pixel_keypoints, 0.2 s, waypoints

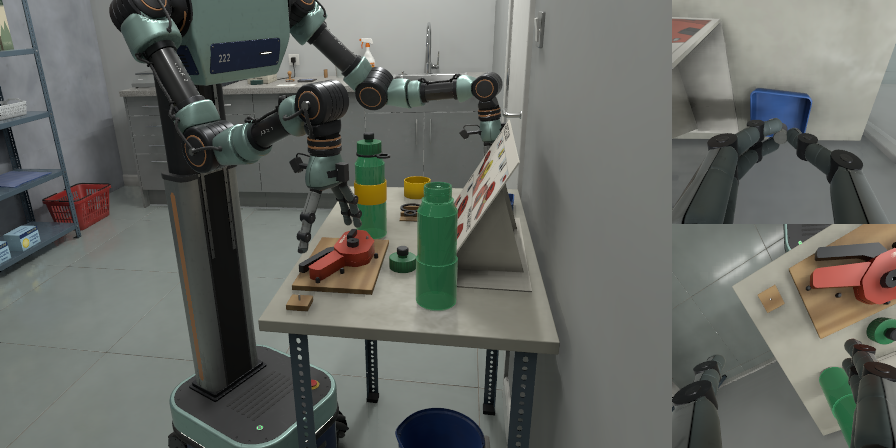R -12 13 1016, 5 93 35, 61 -31 73, 126, tips 0 -75 146, 12 74 147, -12 74 147. L 440 -147 1540, 17 93 32, 26 -36 90, 5, tips 0 11 145, 12 -10 146, -12 -12 146. Base. Camera 536, -5 -93 -36

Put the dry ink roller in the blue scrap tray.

R489415500 L653371504657433501657435506t500492497i500506498m500507497
